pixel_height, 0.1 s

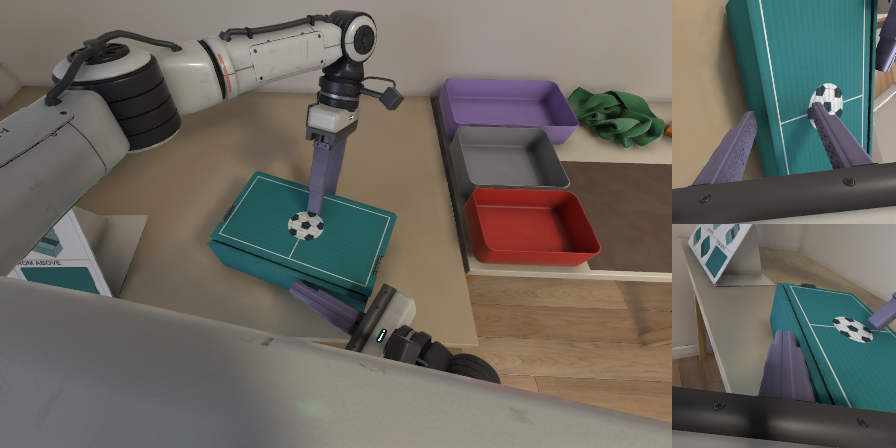R -56 461 163, -79 28 55, 55 -8 83, 0. L -25 453 342, -17 88 -44, -31 -47 -83, 68. Base. Head 12 58. Camera 548, 0 85 53, 100 0 0

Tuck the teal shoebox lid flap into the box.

R308293089 L323192102 B500500500
